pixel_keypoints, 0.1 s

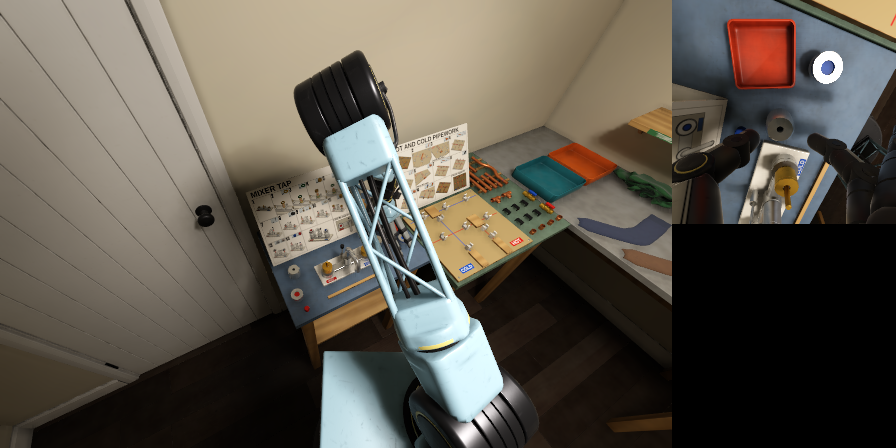R 166 37 1044, 4 67 74, 67 53 -52, 58, tips 0 -42 176, 30 125 157, 0 40 178, -30 124 157. Base. Camera 906, 0 -64 -77

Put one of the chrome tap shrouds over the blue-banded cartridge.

R544481504533505507550523501t500500500i500499500m500501500r500500500 B500500500
